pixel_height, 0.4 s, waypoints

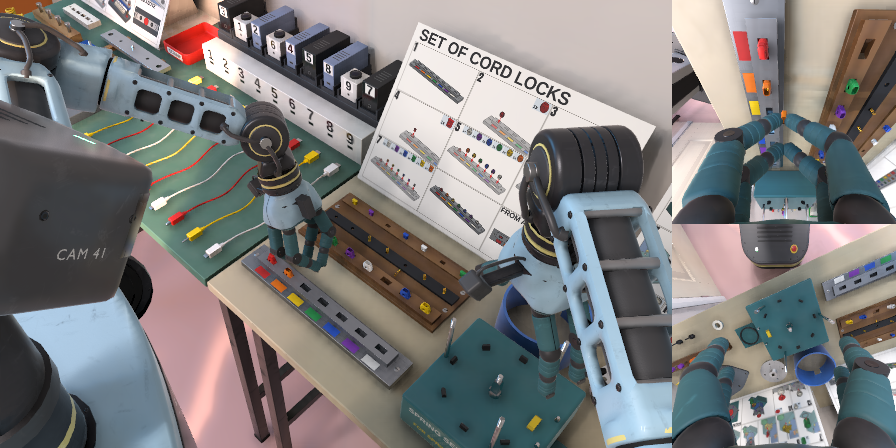R 187 542 355, 0 100 0, -40 0 92, 112, tips 19 -66 131, 19 66 131, -19 66 131, -19 -66 131. L -53 719 600, 25 94 -23, 70 -1 71, 1, tips 18 8 130, 19 -9 131, -19 -6 130, -19 6 130. Base. Camera 791, -1 73 68, 100 2 0

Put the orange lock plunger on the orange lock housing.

R522326249 L292259070499500501499t500496498i500507497m500504498r500495498 B500500500
